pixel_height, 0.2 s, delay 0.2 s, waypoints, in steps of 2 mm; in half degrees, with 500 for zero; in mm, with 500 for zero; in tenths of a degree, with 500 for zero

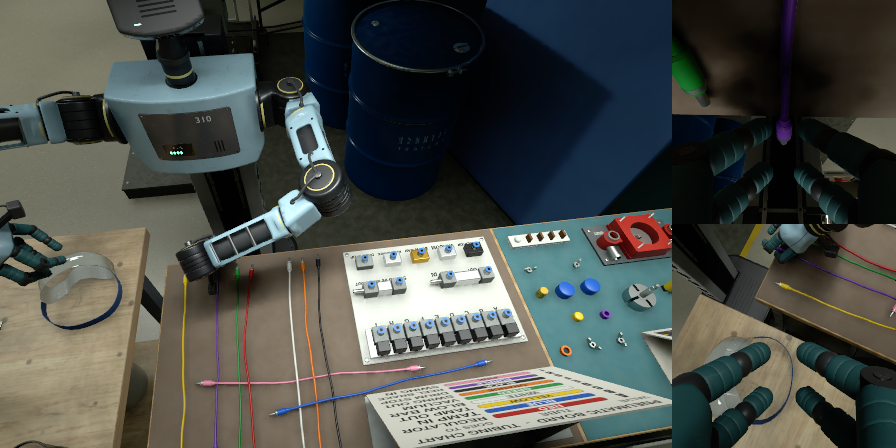R -509 644 363, 35 90 24, 56 0 -83, 17, tips 19 -17 131, 19 16 131, -19 16 131, -19 -16 131. L -288 897 534, -10 80 59, -99 0 -16, 17, tips 19 17 131, 19 -16 131, -19 -16 131, -19 16 131. Base. Camera 1786, 2 82 57, 100 -3 0

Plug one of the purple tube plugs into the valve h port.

R048258571500502500501t500500500i500500500m500500500r500500500 L216251445515500503501t500500500i500498500m500499500r500501500 B500500500
